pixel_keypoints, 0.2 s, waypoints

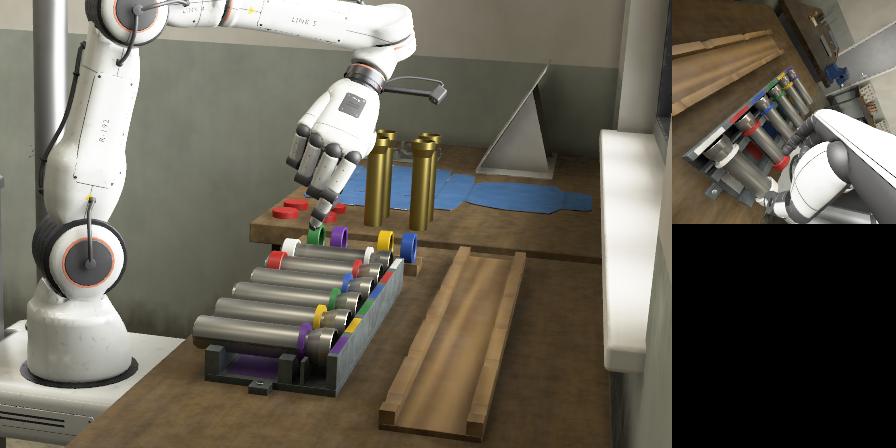R -18 -24 1724, -34 86 39, -21 33 -92, 45, tips 21 21 176, 21 112 178, 9 62 105, -14 57 94, -30 56 84. Camera 495, 5 -97 -23

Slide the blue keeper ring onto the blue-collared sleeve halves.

R535372513513461514505482517t500500500i500499499m500500500r500500500l501500500
